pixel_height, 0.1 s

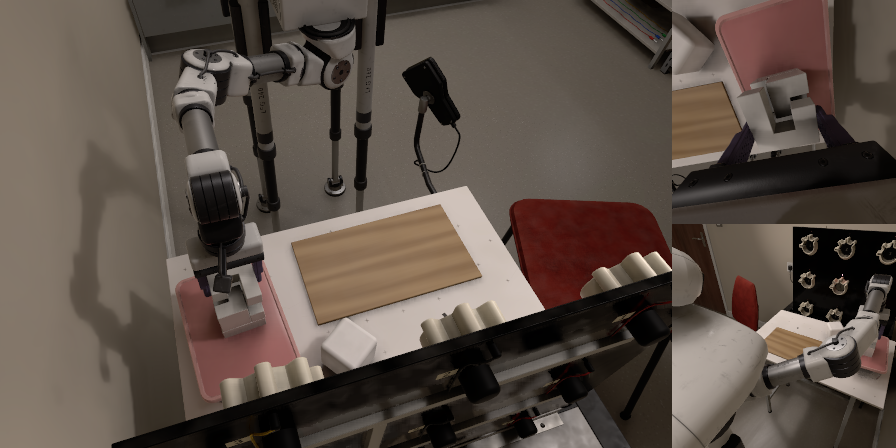R -172 731 422, -5 100 -2, -93 -5 -36, 78. Base. Camera 902, 1 80 60, 100 -1 0

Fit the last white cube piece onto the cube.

R232282165499499503489 B500500500
